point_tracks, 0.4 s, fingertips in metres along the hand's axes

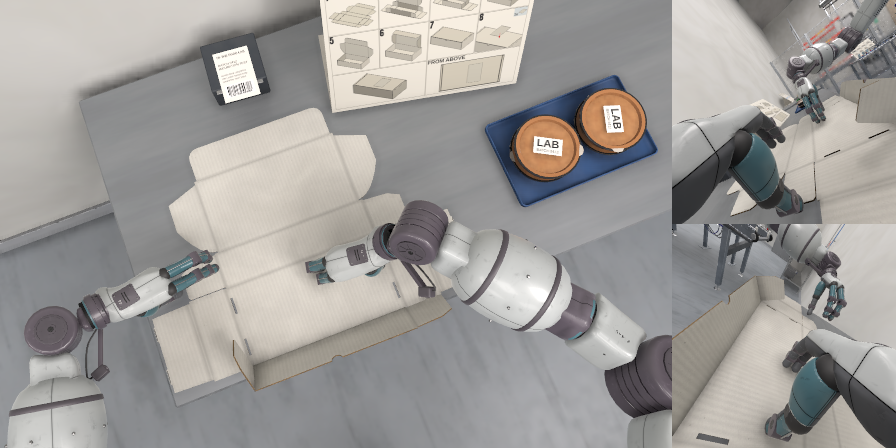R 26 93 1058, -1 17 99, -98 18 -4, 90, tips 21 3 153, 29 113 154, 6 114 154. L -288 112 1016, 45 -13 88, -71 54 45, 93, tips 21 -2 153, 30 -114 155, 6 -115 154. Base. Camera 1079, 0 -18 -98
0: (349.9, 262.8, 0.939)
1: (373.7, 263.1, 1.060)
2: (321.5, 273.1, 1.055)
3 thumb: (0.021, 0.003, 0.153)
4 index: (0.029, 0.113, 0.154)
5 middle: (0.006, 0.114, 0.154)
10: (143.0, 294.6, 0.911)
11: (174.2, 293.0, 1.042)
12: (207.3, 265.2, 0.991)
13 thumb: (0.021, -0.002, 0.153)
14 index: (0.030, -0.114, 0.155)
15 middle: (0.006, -0.115, 0.154)
base: (0.000, 0.000, 0.000)

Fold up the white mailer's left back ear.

0: (349.9, 263.5, 0.951)
1: (374.4, 263.6, 1.071)
2: (322.1, 273.8, 1.068)
3 thumb: (0.022, 0.002, 0.153)
4 index: (0.030, 0.114, 0.154)
10: (146.4, 293.9, 0.926)
11: (176.3, 292.6, 1.057)
12: (209.3, 265.0, 1.007)
